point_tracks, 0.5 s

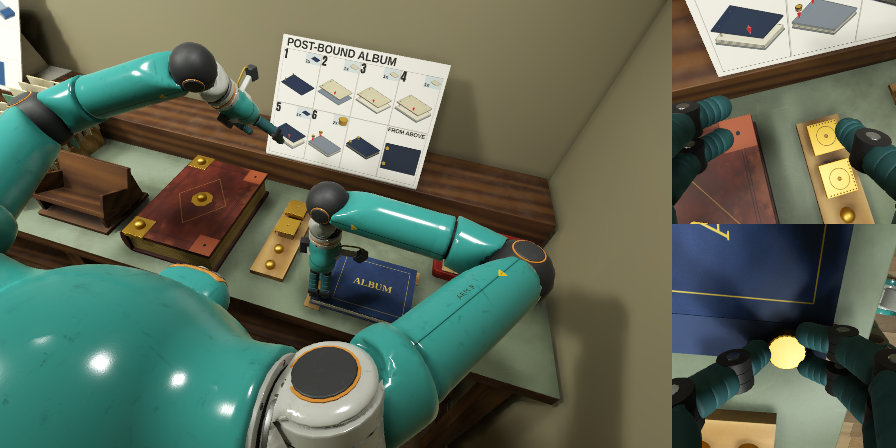R -30 126 754, -7 68 73, -15 71 -69, 15, tips 0 -17 145, 12 16 146, -12 16 146. L -158 -203 778, 28 19 94, 83 45 -34, 66, tips 0 42 145, 12 -41 147, -12 -41 146. Base. Camera 676, 7 -69 -72
0: (323.5, 246.2, 0.667)
1: (322.3, 275.2, 0.766)
2: (319.4, 288.9, 0.742)
3: (0.000, -0.017, 0.145)
4: (0.012, 0.016, 0.146)
5: (-0.012, 0.016, 0.146)
10: (232.9, 103.4, 0.666)
11: (278.1, 138.0, 0.764)
12: (248.7, 124.1, 0.793)
13: (0.000, 0.042, 0.145)
14: (0.012, -0.041, 0.147)
15: (-0.012, -0.041, 0.146)
base: (0.000, 0.000, 0.000)

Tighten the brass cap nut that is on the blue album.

0: (324.0, 246.7, 0.665)
1: (325.7, 281.3, 0.755)
2: (316.3, 283.5, 0.750)
3: (0.000, -0.004, 0.140)
4: (0.012, 0.007, 0.143)
5: (-0.012, 0.007, 0.143)
10: (232.7, 103.4, 0.665)
11: (278.1, 138.1, 0.763)
12: (248.4, 124.1, 0.793)
